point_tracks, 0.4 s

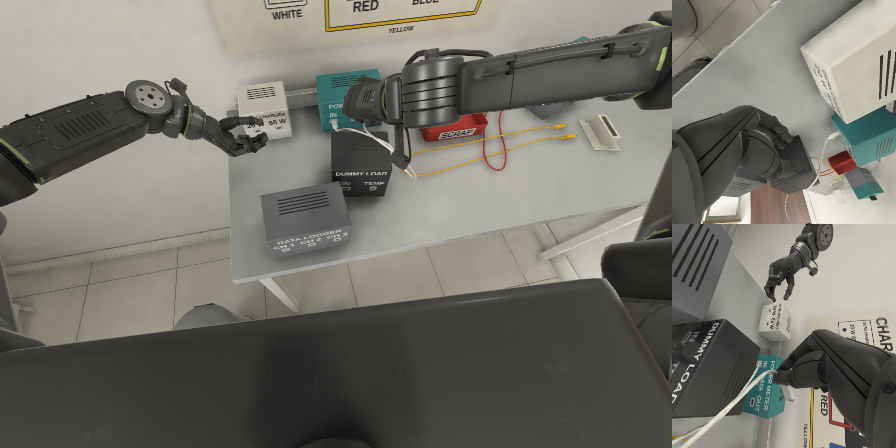R 56 -197 496, 21 -12 97, -92 -36 15, 0, tips 13 36 105, 14 43 106, 5 38 53, -8 37 47, -18 35 43. L -168 -208 580, 95 -26 16, -2 -55 -83, 24, tips 13 -21 105, 20 -58 105, 6 -58 105, -8 -34 56, -18 -33 51. Base. Head -7 64. Camera 559, 0 -43 -90
0: (356.2, 96.9, 0.379)
1: (369.4, 120.4, 0.494)
2: (359.5, 117.2, 0.497)
3: (0.013, 0.036, 0.105)
4: (0.014, 0.043, 0.106)
5: (0.005, 0.038, 0.053)
6: (-0.008, 0.037, 0.047)
7: (-0.018, 0.035, 0.043)
10: (203.1, 140.7, 0.561)
11: (256.4, 120.2, 0.562)
12: (261.6, 137.3, 0.599)
13: (0.013, -0.021, 0.105)
14: (0.020, -0.058, 0.105)
15: (0.006, -0.058, 0.105)
16: (-0.008, -0.034, 0.056)
17: (-0.018, -0.033, 0.051)
base: (0.000, 0.000, 0.000)
head: (-0.120, 1.121)

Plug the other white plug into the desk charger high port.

0: (311.5, 108.1, 0.399)
1: (325.8, 124.4, 0.516)
2: (315.5, 123.3, 0.517)
3: (0.015, 0.057, 0.097)
4: (0.018, 0.022, 0.095)
7: (-0.018, 0.036, 0.043)
10: (203.1, 140.7, 0.561)
11: (256.4, 120.2, 0.562)
12: (261.5, 137.4, 0.599)
13: (0.013, -0.022, 0.105)
